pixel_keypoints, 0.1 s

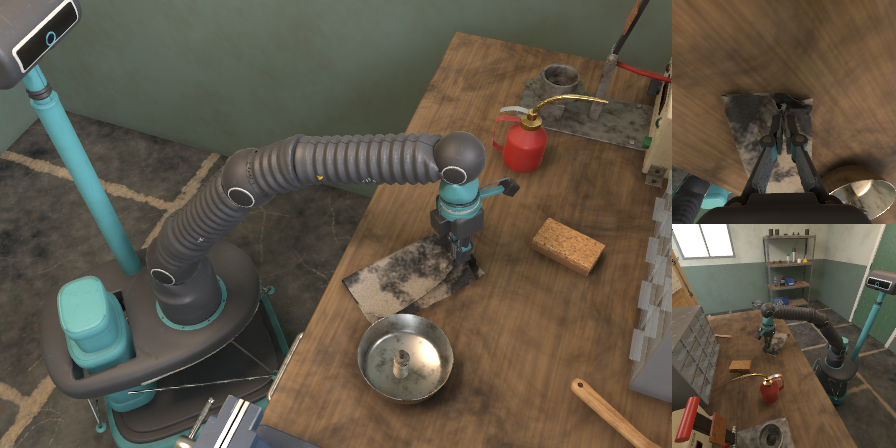R 218 51 1151, 15 64 75, 42 65 -63, 2. Camera 1804, -5 -62 -78

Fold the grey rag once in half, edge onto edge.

R613452485612514487621529483
